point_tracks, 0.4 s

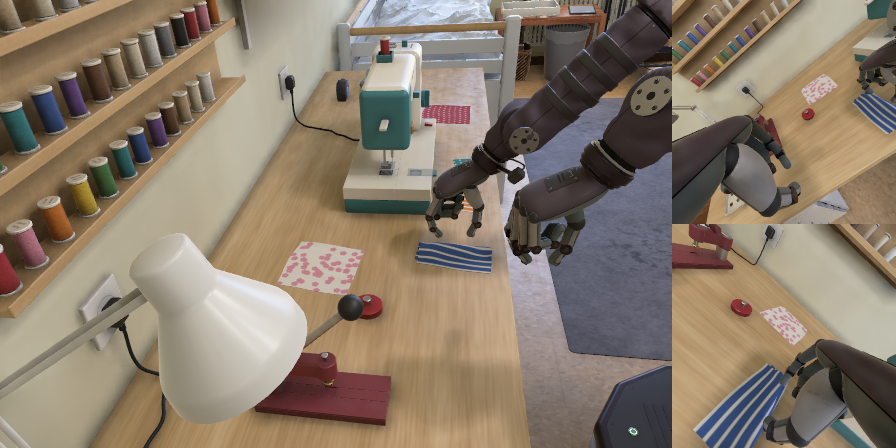R 240 15 1075, 8 83 55, -99 2 11, 27, tips 15 12 140, 15 73 141, 7 35 79, -9 32 70, -22 31 62. L 288 45 749, 9 83 55, 98 3 -20, 8, tips 15 -24 139, 15 -60 141, 7 -35 80, -9 -32 70, -22 -32 62. Camera 674, -8 -83 -55
0: (456.7, 178.2, 1.009)
1: (465.9, 230.1, 1.072)
2: (442.0, 230.5, 1.078)
3: (0.015, 0.012, 0.140)
4: (0.015, 0.073, 0.141)
5: (0.007, 0.035, 0.079)
6: (-0.009, 0.032, 0.070)
7: (-0.022, 0.031, 0.062)
10: (551.3, 180.2, 0.684)
11: (550.3, 255.5, 0.746)
12: (529.2, 254.6, 0.752)
13: (0.015, -0.024, 0.139)
14: (0.015, -0.060, 0.141)
15: (0.007, -0.035, 0.080)
16: (-0.009, -0.032, 0.070)
17: (-0.022, -0.032, 0.062)

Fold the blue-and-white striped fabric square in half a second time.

0: (458.7, 179.5, 1.007)
1: (467.9, 233.5, 1.064)
2: (444.1, 230.2, 1.080)
7: (-0.022, 0.031, 0.063)
10: (551.5, 180.2, 0.684)
11: (550.4, 255.5, 0.746)
12: (529.2, 254.5, 0.752)
13: (0.014, -0.023, 0.140)
14: (0.015, -0.059, 0.141)
